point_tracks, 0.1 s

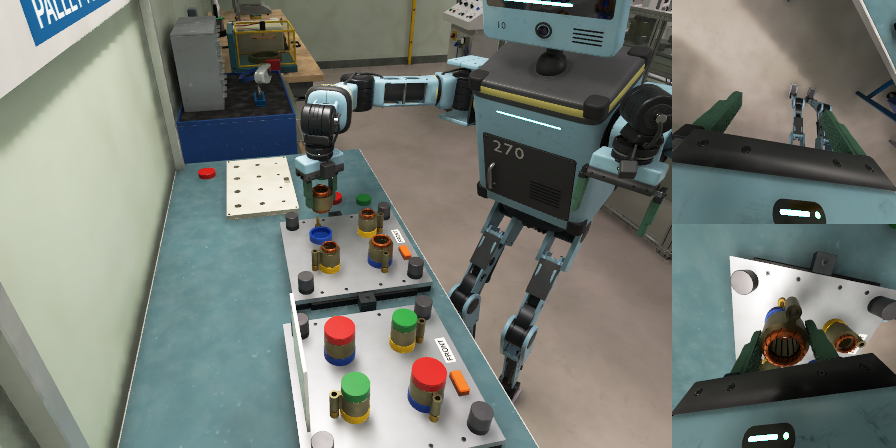R -38 -64 1138, 0 83 55, 82 -32 47, 58. L 520 -15 860, 0 84 55, -68 -40 62, 110. Base. Camera 1589, 0 -84 -55
0: (318.7, 154.3, 1.072)
1: (306.7, 202.3, 1.120)
2: (332.5, 193.4, 1.157)
10: (629.5, 157.4, 0.794)
11: (573.1, 202.3, 0.900)
12: (644.8, 228.8, 0.820)
base: (0.000, 0.000, 0.000)

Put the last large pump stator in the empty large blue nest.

0: (317.8, 164.9, 1.065)
1: (307.6, 212.4, 1.114)
2: (329.5, 203.9, 1.148)
10: (629.6, 157.6, 0.795)
11: (573.1, 202.4, 0.900)
12: (644.7, 229.0, 0.821)
